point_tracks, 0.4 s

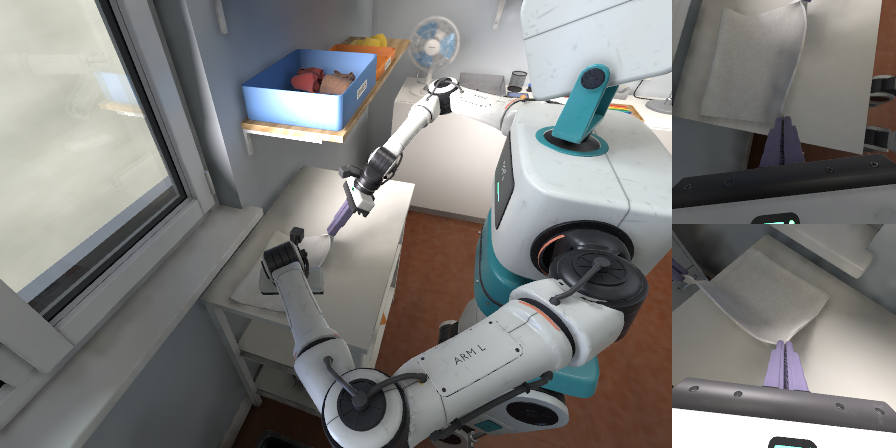R -11 18 991, -51 70 49, -18 -65 74, 3. L -88 181 815, 2 44 90, 100 -1 -2, 3. Base. Camera 1545, -2 -75 -66
0: (353.1, 199.5, 0.932)
1: (332.1, 231.6, 0.983)
2: (330.8, 226.6, 0.999)
10: (292.8, 283.0, 0.707)
11: (303.8, 296.4, 0.815)
12: (294.6, 296.5, 0.815)
base: (0.000, 0.000, 0.000)

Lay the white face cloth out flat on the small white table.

0: (366.3, 209.1, 0.948)
1: (351.1, 243.5, 0.998)
2: (348.2, 239.3, 1.012)
10: (317.3, 291.0, 0.729)
11: (326.6, 309.5, 0.828)
12: (318.7, 308.6, 0.831)
